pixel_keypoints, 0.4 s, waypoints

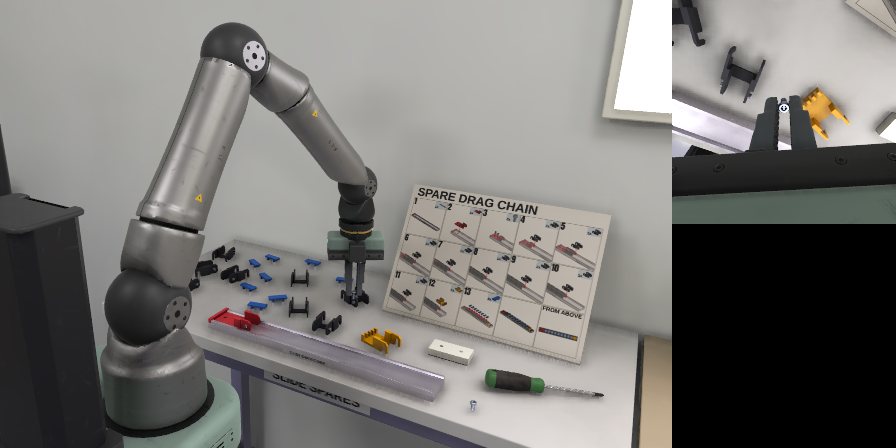R 37 134 1173, -2 95 32, 100 0 7, 10. Base. Camera 603, 2 -95 -32

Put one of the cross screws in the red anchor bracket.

R486509503480592498490589506 B500500500
